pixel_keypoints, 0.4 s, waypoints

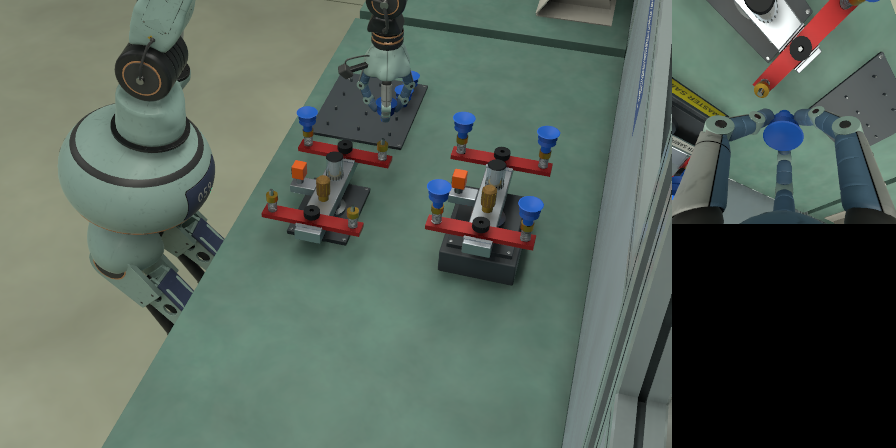R 97 -225 1852, 1 74 67, 4 -67 74, 28, tips 0 -22 146, 19 11 145, -19 12 146. Base. Camera 1230, -1 -75 -66

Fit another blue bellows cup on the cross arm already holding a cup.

R548260482546348485546333479t500514494i486492493m516487491 B500500500
